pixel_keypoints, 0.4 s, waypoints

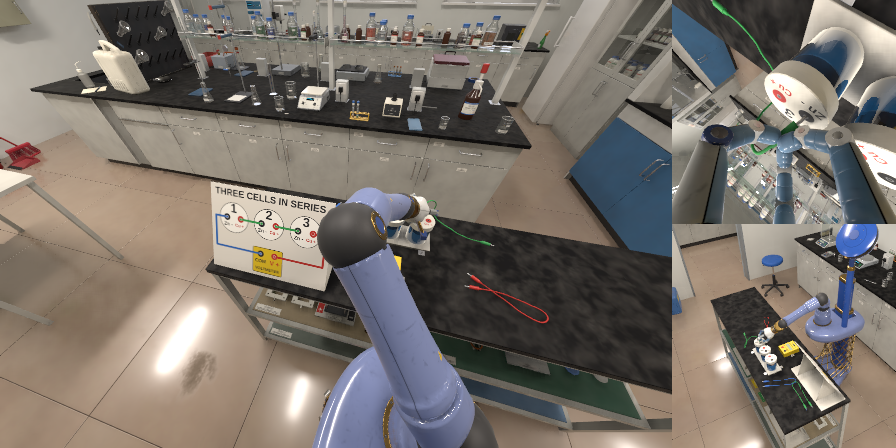R 308 -47 807, 55 0 84, -83 -17 54, 2, tips 0 -13 133, 1 1 127, -10 7 133. Base. Head 15 47. Camera 703, 0 -68 -73

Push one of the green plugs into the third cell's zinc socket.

R574476493584481500581481493t500508495i498499499m509491492 B500500500 E500500
